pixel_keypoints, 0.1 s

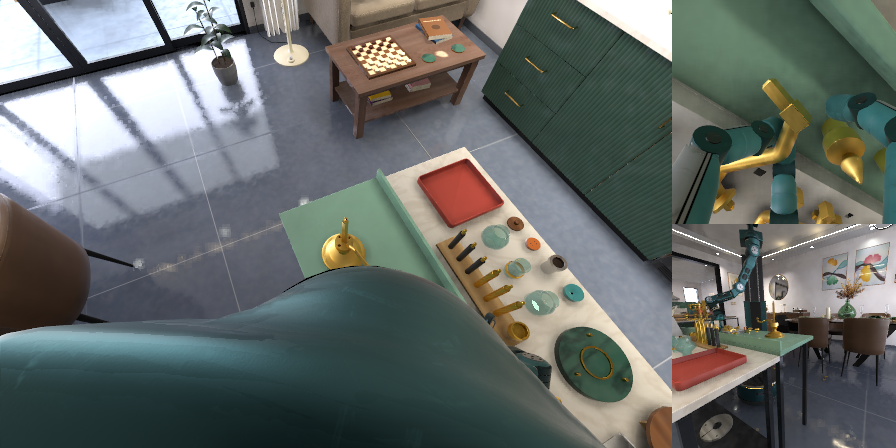R 363 379 823, 2 53 85, 55 70 -45, 23, tips 0 -7 151, 38 22 152, -7 4 153. Base. Camera 1700, 0 -46 -89

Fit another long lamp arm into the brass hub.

R645692494623690495631707501t500499501i501500500m502499499 B500500500
